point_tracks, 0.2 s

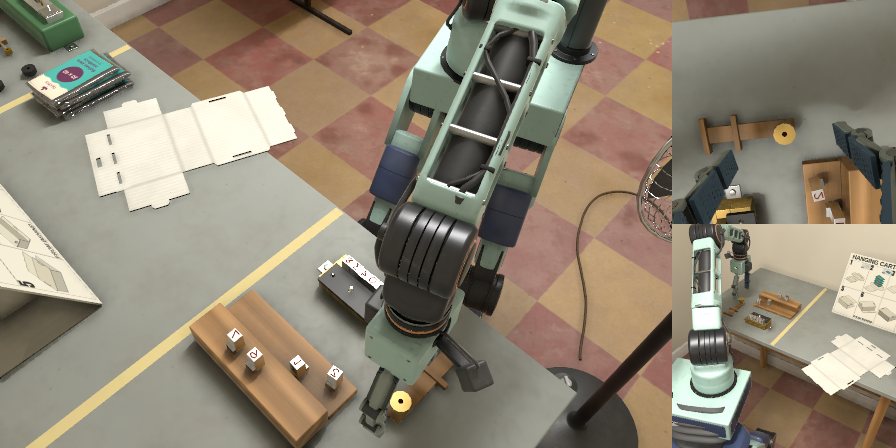R 81 198 706, 1 63 78, -59 63 -50, 108. Base. Camera 1557, 0 -61 -79
0: (409.9, 338.1, 0.613)
1: (427.7, 345.9, 0.738)
2: (371.6, 427.0, 0.674)
base: (0.000, 0.000, 0.000)

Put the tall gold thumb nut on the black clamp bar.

0: (412.0, 345.9, 0.612)
1: (427.4, 349.1, 0.739)
2: (373.6, 432.7, 0.675)
